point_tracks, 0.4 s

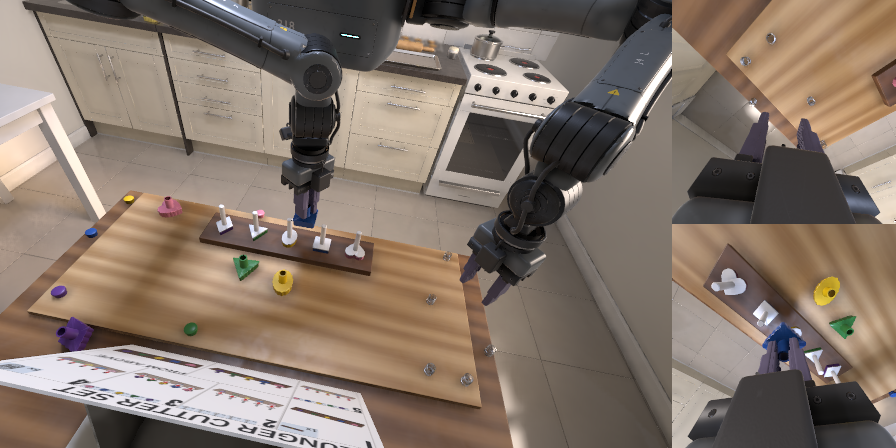R -64 -33 683, -11 71 69, -70 44 -56, 17. L 256 111 575, -11 72 68, -51 -63 59, 42. Base. Camera 604, 11 -72 -69
0: (308.1, 159.3, 0.600)
1: (311.5, 203.9, 0.693)
2: (298.3, 211.1, 0.672)
10: (510.9, 239.1, 0.493)
11: (465.5, 272.7, 0.593)
12: (492.3, 298.7, 0.557)
base: (0.000, 0.000, 0.000)

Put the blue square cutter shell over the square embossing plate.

0: (330.1, 160.6, 0.608)
1: (329.1, 205.4, 0.699)
2: (319.4, 210.8, 0.683)
10: (510.8, 239.1, 0.493)
11: (465.4, 272.7, 0.594)
12: (492.1, 298.6, 0.557)
